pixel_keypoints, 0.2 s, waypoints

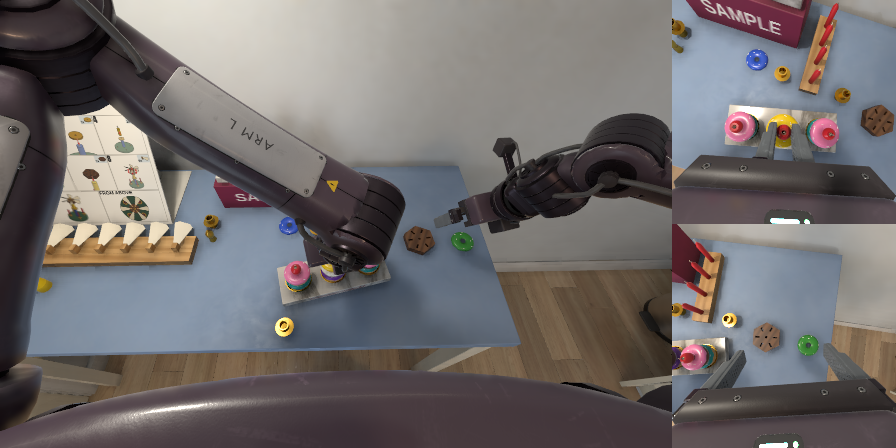R 266 -16 589, -11 16 98, 97 -21 15, 110. L -6 53 576, -11 16 98, 97 -21 14, 20. Base. Head -2 56. Camera 635, 0 -56 -83

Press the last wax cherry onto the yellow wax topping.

R669466500 L503532509504537506488543508 B500500500
